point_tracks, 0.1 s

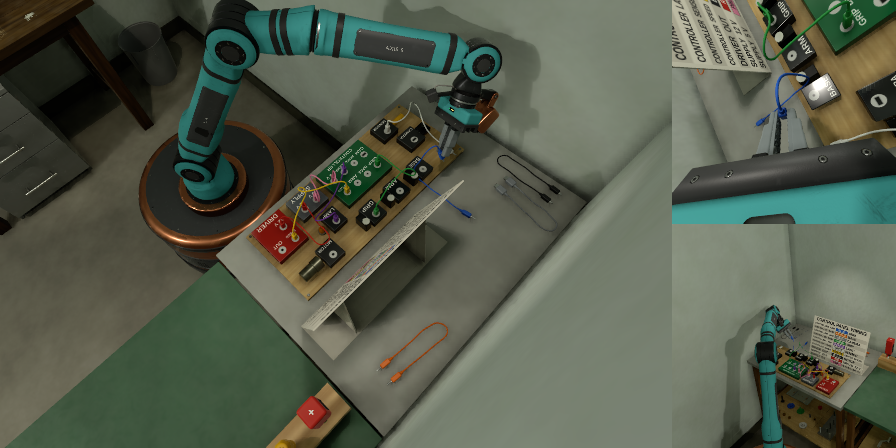R 275 -189 1063, -20 80 57, -42 -60 68, 11. Camera 1019, -7 -43 -90
0: (460.7, 103.6, 0.994)
1: (446.7, 151.8, 1.052)
2: (439.5, 146.0, 1.073)

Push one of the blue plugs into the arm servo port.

0: (454.9, 109.0, 1.004)
1: (436.3, 154.4, 1.066)
2: (431.0, 150.3, 1.078)
